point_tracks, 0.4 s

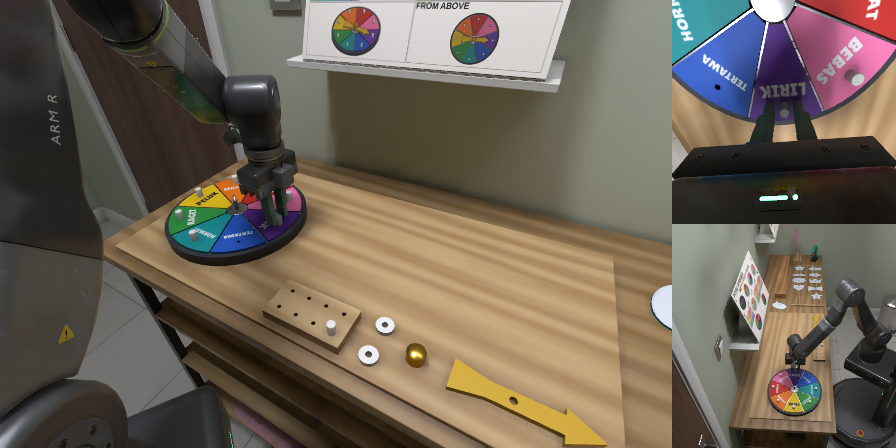R -118 -19 670, 5 79 61, 51 -54 67, 23. Base. Camera 444, -5 -79 -61
0: (265.5, 158.9, 0.597)
1: (268.8, 219.5, 0.656)
2: (282.5, 208.1, 0.685)
base: (0.000, 0.000, 0.000)

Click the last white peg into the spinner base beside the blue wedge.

0: (264.6, 143.4, 0.554)
1: (268.2, 209.7, 0.613)
2: (282.8, 198.0, 0.642)
